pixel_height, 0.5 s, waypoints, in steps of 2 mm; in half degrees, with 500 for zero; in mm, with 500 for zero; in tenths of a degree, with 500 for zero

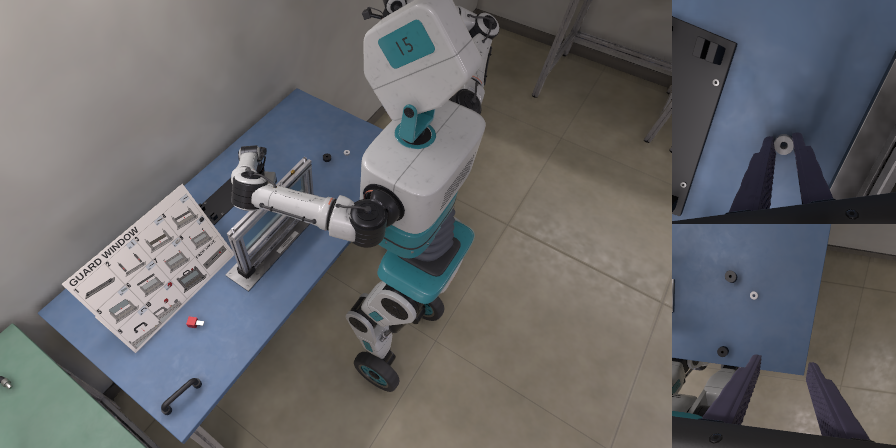R 161 1014 1314, 0 100 0, 58 0 81, 57. L -276 1337 1011, 0 100 0, 100 0 -10, 22. Base. Camera 2116, -1 82 57, 100 1 0

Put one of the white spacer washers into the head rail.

R386073551 L256182453500500500478 B500500500
